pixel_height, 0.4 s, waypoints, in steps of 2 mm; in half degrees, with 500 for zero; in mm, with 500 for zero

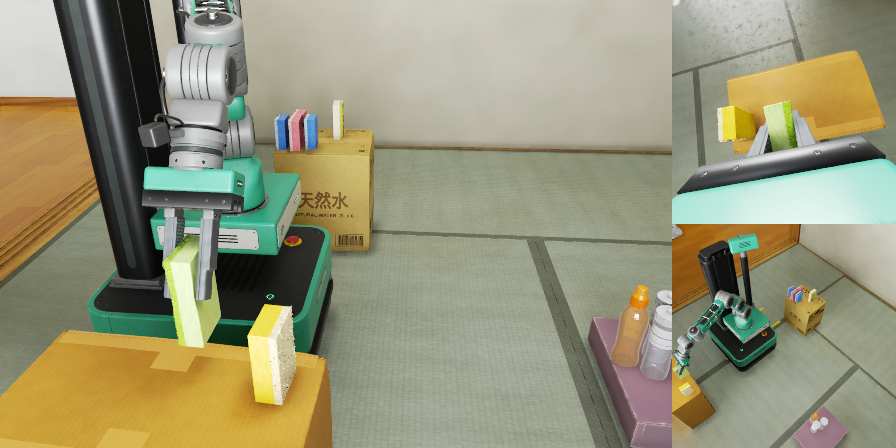R -188 380 571, -8 87 -50, -99 0 16, 28. Camera 995, -1 46 89, 100 3 0

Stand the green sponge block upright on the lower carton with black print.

R272247301501466500498
